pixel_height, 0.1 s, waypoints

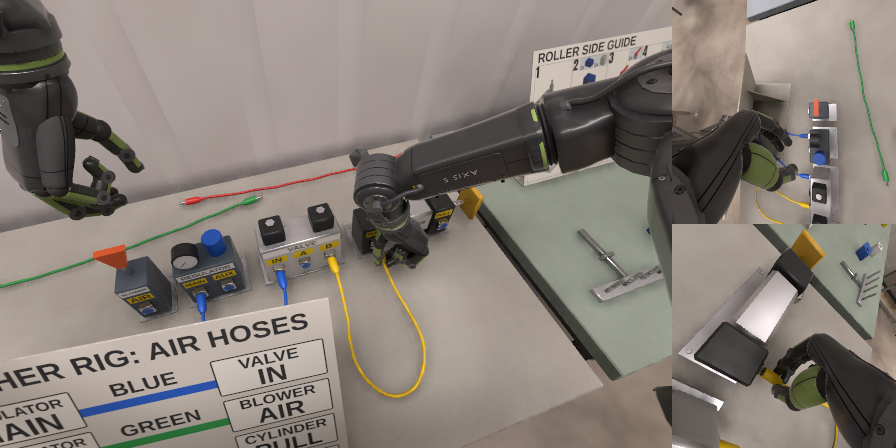R 97 547 332, -27 95 -15, 91 31 26, 6, tips 15 33 124, 24 56 125, 8 51 125, -10 40 63, -21 39 57. L -246 271 270, 28 89 37, 53 -46 71, 26, tips 15 -26 124, 24 -67 125, 6 -67 125, -10 -40 66, -21 -39 59. Base. Camera 601, 0 79 61, 100 0 0

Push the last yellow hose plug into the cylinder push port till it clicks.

R385258054501500500494t501521493i498491497m497490495r500500498l501500498 L120179330500501501501t501501500i500499501m500500500r500500500l500500500 B500500500
